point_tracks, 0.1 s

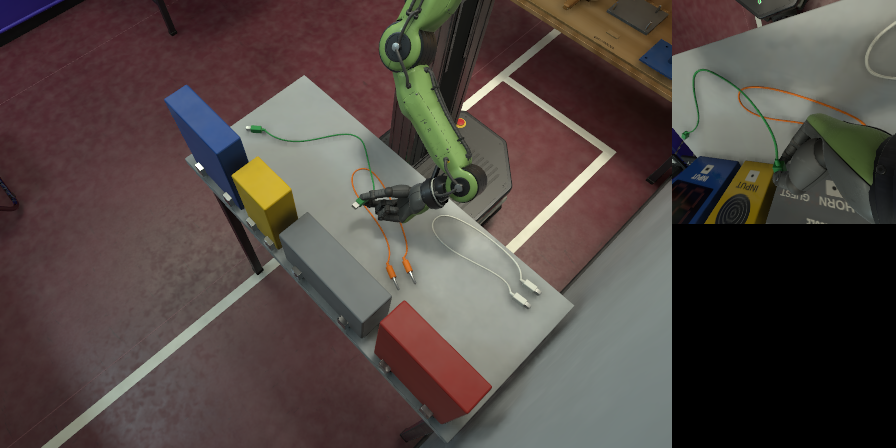R 65 -51 1066, -100 -2 6, 5 43 90, 3, tips 15 33 124, 16 57 125, 6 45 63, -10 43 56. Camera 1029, -3 -44 -90
0: (420.5, 200.2, 1.059)
1: (365.1, 196.9, 1.055)
2: (365.0, 201.9, 1.076)
3: (0.015, 0.033, 0.124)
4: (0.016, 0.057, 0.125)
5: (0.006, 0.045, 0.063)
6: (-0.010, 0.043, 0.056)

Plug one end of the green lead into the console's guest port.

0: (415.8, 205.4, 1.055)
1: (360.2, 201.8, 1.053)
2: (360.1, 206.2, 1.071)
3: (0.017, 0.046, 0.120)
4: (0.018, 0.045, 0.121)
6: (-0.010, 0.042, 0.056)
